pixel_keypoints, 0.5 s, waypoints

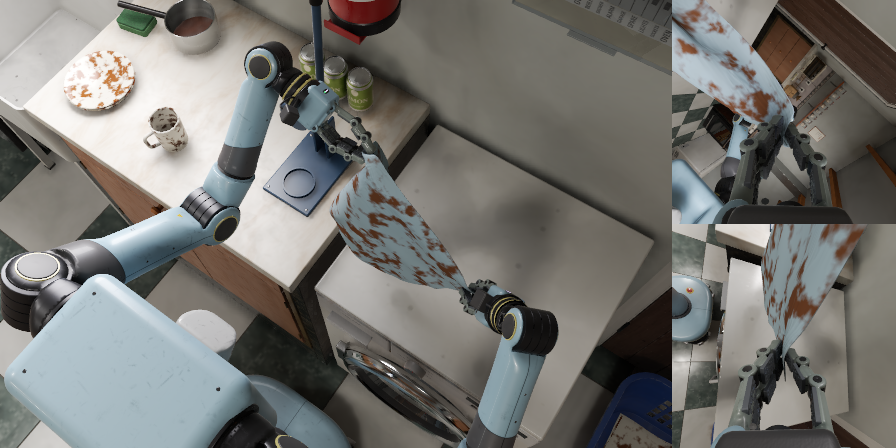R 257 128 1207, -18 -16 97, 46 -89 -6, 2. L 54 -123 1109, 74 67 1, 56 -61 -57, 3. Camera 1432, -7 -42 -90

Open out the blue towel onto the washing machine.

R683626398676601409681589406 L476327492534384497523404489
